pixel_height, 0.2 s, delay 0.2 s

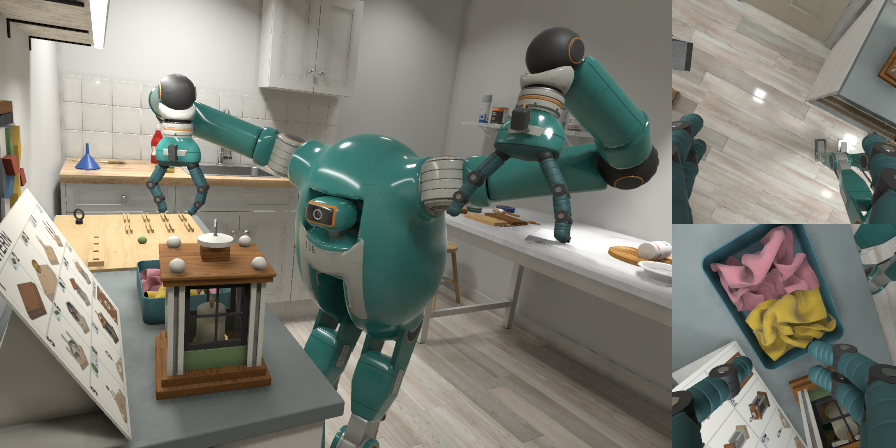R -314 221 952, 4 100 0, 100 -4 4, 46, tips 0 -35 146, 12 28 147, -12 28 147. L 247 113 610, -19 95 -23, -78 0 63, 126, tips 0 75 145, 12 -74 147, -12 -74 147. Base. Camera 451, 2 23 97, 100 -10 0

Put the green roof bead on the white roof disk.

R168210195500499501490t500508500i500498500m500498500 L505217338500500500500
